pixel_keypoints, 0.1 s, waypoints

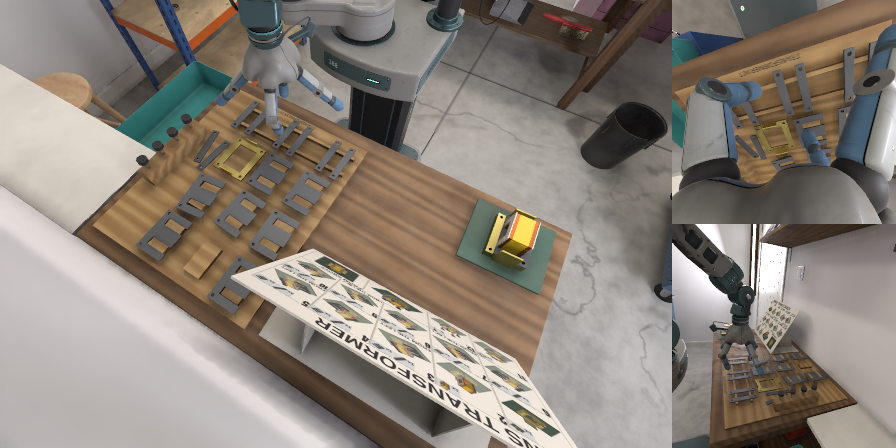R -119 -248 685, -1 42 91, -5 91 -42, 83, tips 0 -51 157, 124 0 138, 0 51 158, -124 0 138. Base. Camera 617, 1 -42 -91

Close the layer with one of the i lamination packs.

R388243589417294568391333583i501500499m500500500r500500500 B500500500
